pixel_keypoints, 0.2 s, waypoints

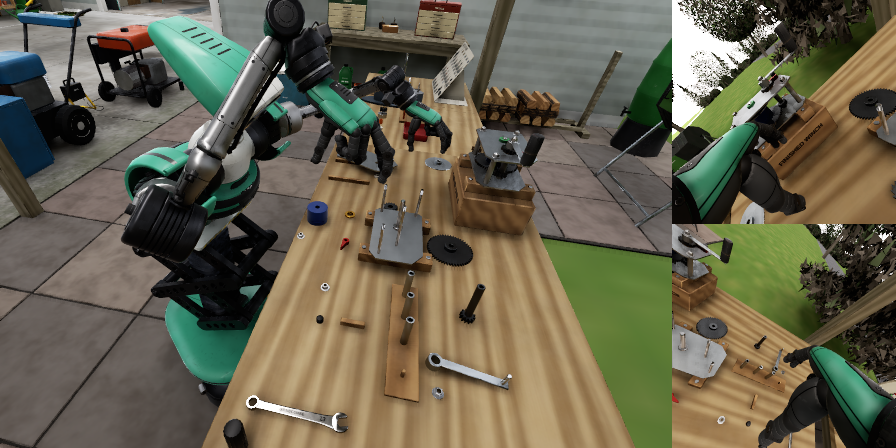R 22 -97 556, -5 78 62, 93 26 -24, 96, tips 15 -12 123, 23 106 124, 6 106 125, -10 40 66, -21 39 60. L 272 -228 1009, 14 82 55, -91 -11 40, 80, tips 15 0 124, 24 -94 125, 6 -96 125, -10 -41 67, -22 -39 60. Base. Camera 1447, 5 -78 -62

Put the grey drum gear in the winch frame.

R519298500480400500546421500t500500500i499500500m500500500r500500500l500500500 L598331419578393425609398433t500492500i500508500m500510500r500500500l500500500 B500500500
